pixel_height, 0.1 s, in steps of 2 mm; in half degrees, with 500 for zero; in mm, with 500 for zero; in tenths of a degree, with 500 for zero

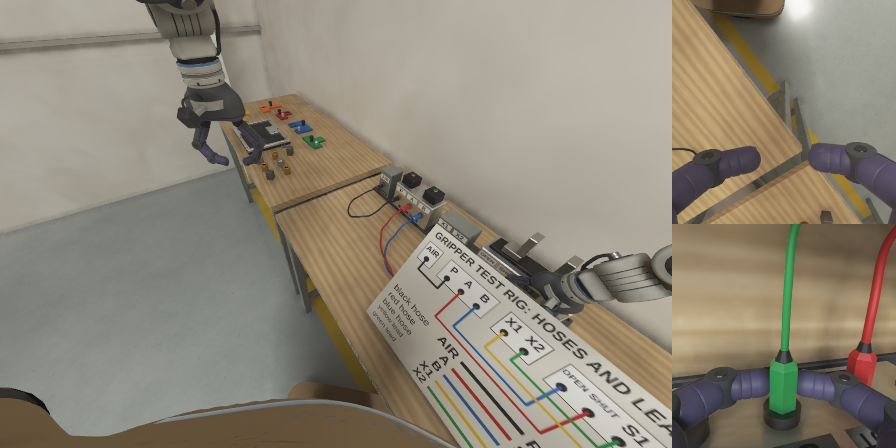R 449 555 248, -16 95 26, -49 -31 81, 11, tips 0 -15 129, 0 13 130. L -202 252 400, 0 100 0, -100 0 4, 28, tips 0 23 130, 0 -22 131. Base. Camera 1454, 0 73 68, 100 0 0

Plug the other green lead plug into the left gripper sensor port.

R510301449500500500508t500495500i500505500 L236164601500500500499t500500500i500500500 B500500500
